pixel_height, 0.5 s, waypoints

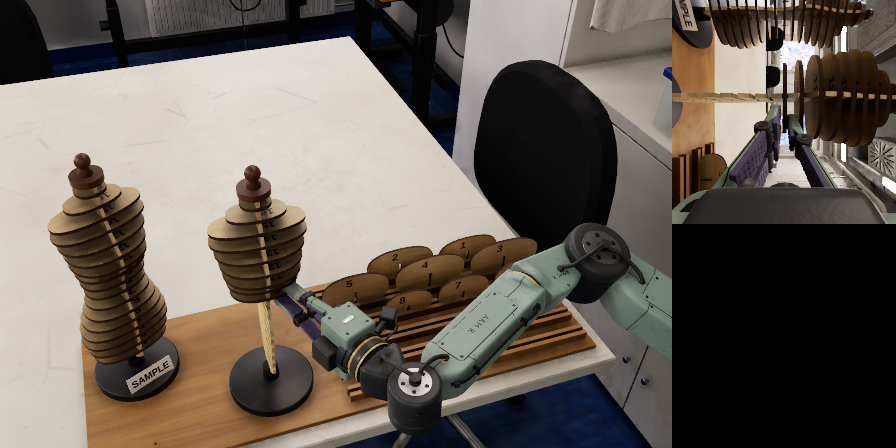R -65 719 738, -65 0 76, 0 -100 0, 8. Base. Camera 950, 0 62 78, 100 0 0

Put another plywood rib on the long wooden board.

R289291232500500499492 B500500500
